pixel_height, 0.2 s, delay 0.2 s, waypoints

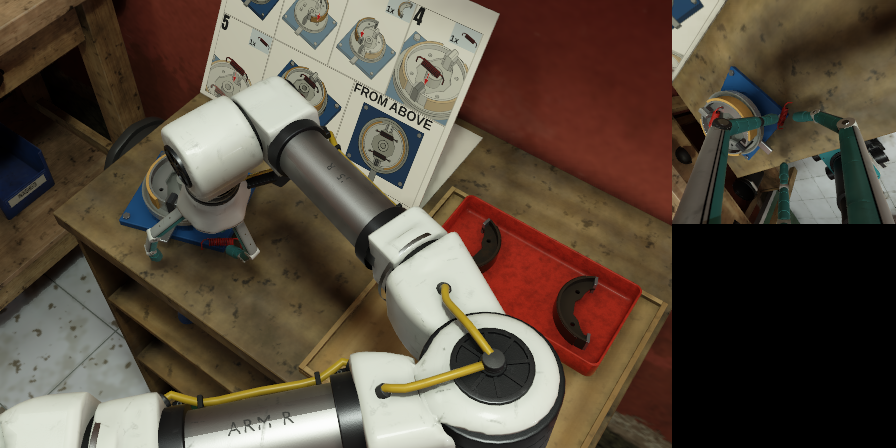R -157 816 576, -12 95 30, -19 28 -94, 68, tips 0 -16 200, 19 11 200, -71 41 200. Base. Camera 858, 0 81 59, 100 0 0

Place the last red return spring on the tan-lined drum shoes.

R221232045481521497501t500500500i500500500m501500500 B500500500
